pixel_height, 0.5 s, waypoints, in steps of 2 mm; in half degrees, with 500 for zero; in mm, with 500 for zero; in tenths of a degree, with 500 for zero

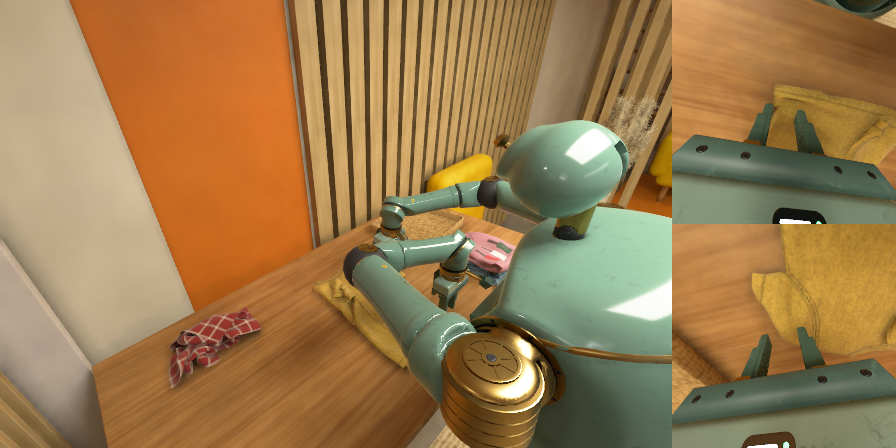R 132 667 893, -10 99 10, -75 -1 -66, 38. L 275 672 654, 0 100 0, -75 0 -66, 32. Base. Camera 1477, -3 50 87, 100 6 0

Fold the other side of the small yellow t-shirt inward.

R384265389500500500500 L445314388500500500500 B500500500
